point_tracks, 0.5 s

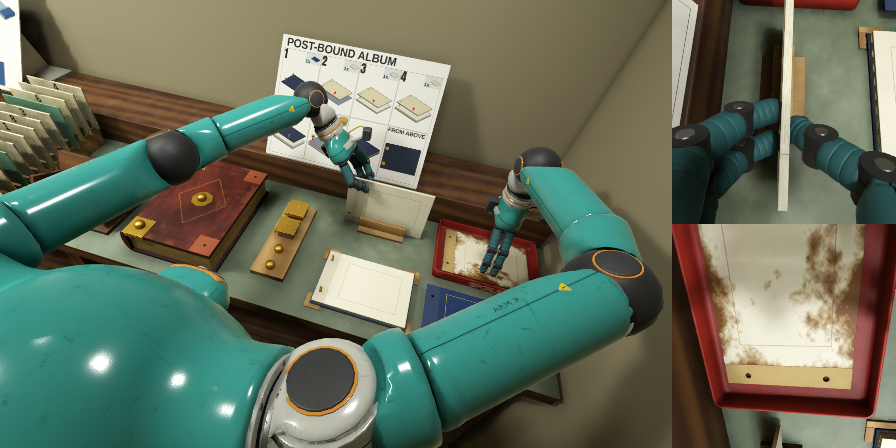R 357 37 813, 0 58 81, -30 78 -56, 126, tips 0 -84 140, 12 83 141, -12 82 141. L 70 -93 844, 52 70 48, -29 68 -67, 0, tips 0 9 145, 12 -8 146, -12 -8 146. Base. Camera 676, 7 -69 -72
0: (510.7, 206.4, 0.716)
1: (491.4, 214.7, 0.854)
2: (488.1, 265.6, 0.773)
3: (0.000, -0.084, 0.140)
4: (0.012, 0.083, 0.141)
5: (-0.012, 0.082, 0.141)
10: (338.0, 143.3, 0.787)
11: (363.1, 186.6, 0.838)
12: (365.1, 181.5, 0.851)
13: (0.000, 0.009, 0.145)
14: (0.012, -0.008, 0.146)
15: (-0.012, -0.008, 0.146)
base: (0.000, 0.000, 0.000)

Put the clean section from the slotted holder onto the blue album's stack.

0: (510.7, 206.5, 0.716)
1: (491.4, 214.7, 0.854)
2: (488.1, 265.6, 0.773)
4: (0.012, 0.082, 0.141)
5: (-0.012, 0.083, 0.141)
10: (339.2, 134.1, 0.769)
11: (364.8, 178.8, 0.820)
12: (366.7, 173.8, 0.834)
13: (0.000, -0.015, 0.130)
14: (0.012, 0.011, 0.136)
15: (-0.012, 0.011, 0.136)
